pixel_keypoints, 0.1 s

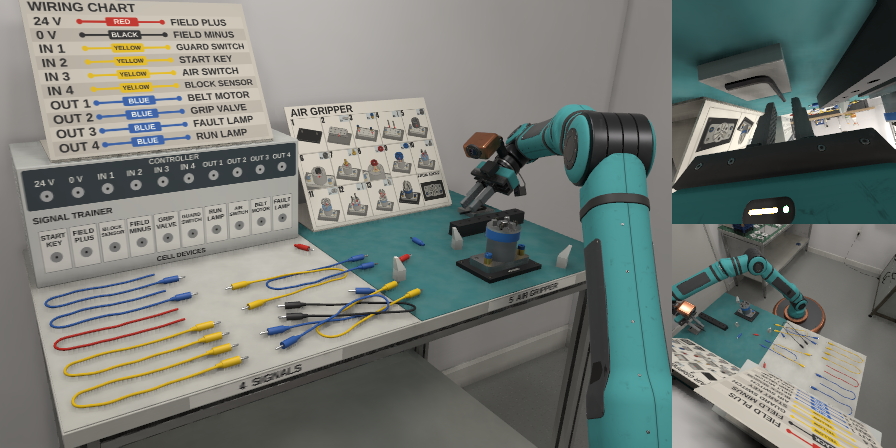R 335 -49 1435, -69 70 -17, 51 31 -80, 22. Base. Camera 485, 2 -94 -35

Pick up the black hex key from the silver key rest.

R662425502629473496634476508
